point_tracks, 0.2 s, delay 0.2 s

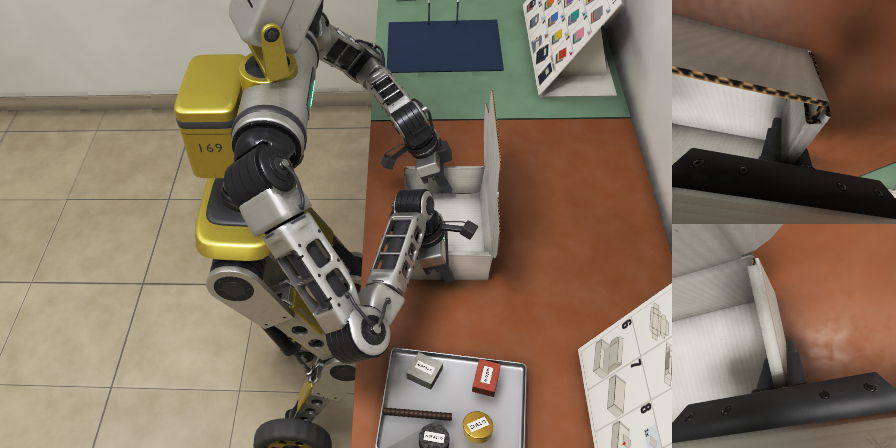R 228 99 1515, 40 64 66, -7 74 -67, 9. L 246 -88 1672, 46 61 65, 7 -75 66, 9. Base. Camera 1221, -7 -67 -74
0: (428.4, 234.9, 1.436)
1: (447.2, 266.3, 1.525)
2: (447.7, 277.5, 1.505)
10: (424.3, 147.5, 1.594)
11: (444.7, 178.9, 1.681)
12: (445.1, 188.3, 1.662)
base: (0.000, 0.000, 0.000)

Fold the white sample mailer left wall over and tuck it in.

0: (428.0, 236.2, 1.439)
1: (447.2, 268.4, 1.526)
2: (447.6, 277.7, 1.510)
10: (424.0, 151.6, 1.600)
11: (444.3, 182.5, 1.687)
12: (444.7, 191.5, 1.669)
